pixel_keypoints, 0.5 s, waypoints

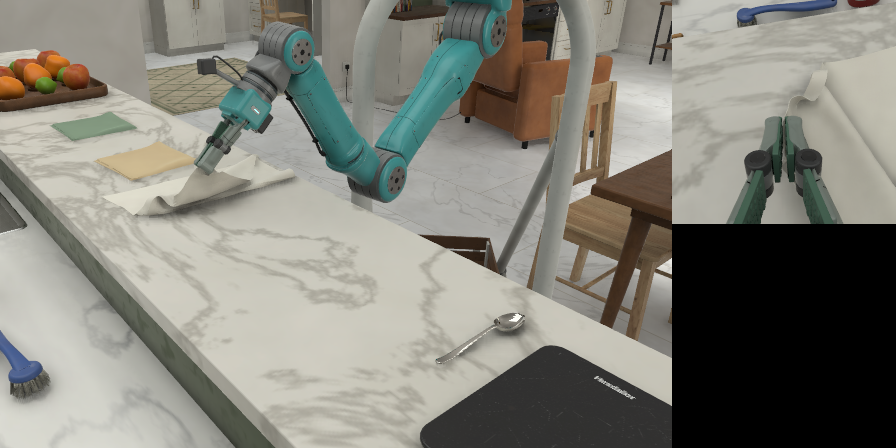R -209 -100 992, -55 83 -12, -58 -27 76, 2. Camera 1479, 0 -90 -44

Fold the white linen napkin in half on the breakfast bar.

R366275536329358520324360525
